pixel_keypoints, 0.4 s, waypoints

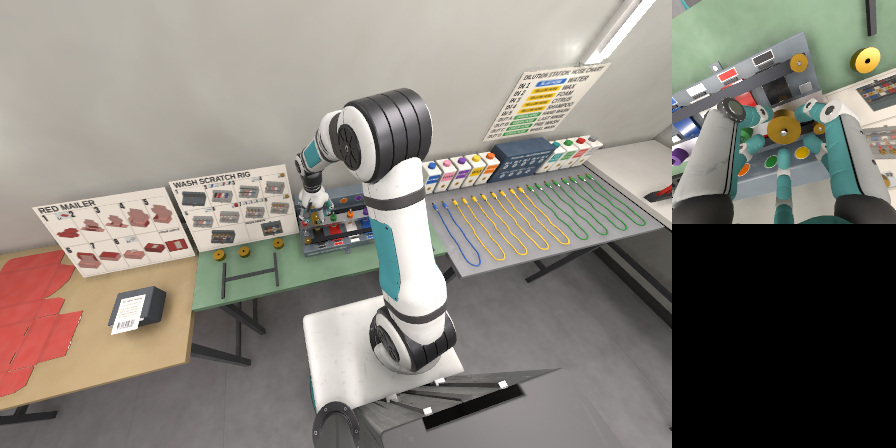R -79 -36 876, 0 58 81, -46 -72 52, 52, tips 0 -34 146, 32 -10 146, 20 27 146, -20 27 146, -32 -10 146. Base. Head -14 54. Camera 837, 0 -58 -81

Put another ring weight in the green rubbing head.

R458452457467496460460472468i500500500m500500500r500500500l499500500 B500500500
